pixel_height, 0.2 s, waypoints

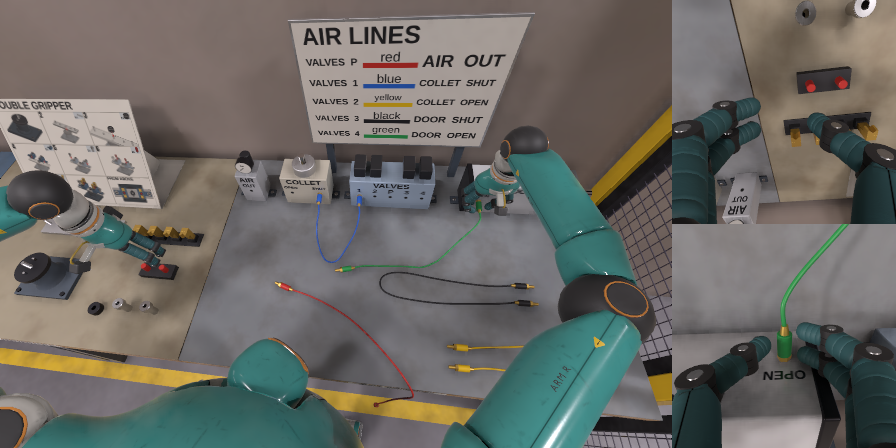R 300 670 453, 0 99 15, -100 -1 9, 22, tips 0 -20 145, 12 19 146, -12 19 146. L -457 573 303, 3 100 8, -96 0 29, 40, tips 0 29 145, 12 -28 147, -12 -28 146. Base. Camera 732, -7 85 53, 100 8 0

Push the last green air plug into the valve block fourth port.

R480204063500500500499t500500500i500500500m500500500 L143253159500500500499t500500500i500499500m500500500 B500500500
